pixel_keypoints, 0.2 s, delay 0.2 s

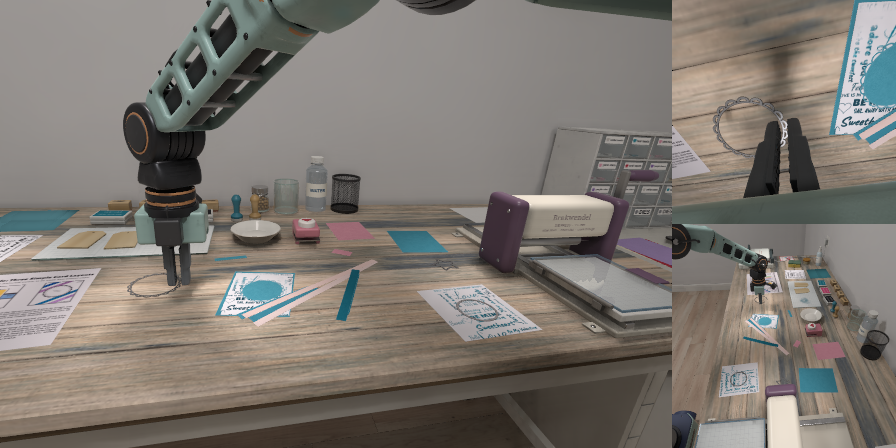R -235 99 549, -6 94 33, 97 -2 23, 8. Camera 306, 6 -94 -33

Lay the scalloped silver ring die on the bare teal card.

R357456518352570516374568517
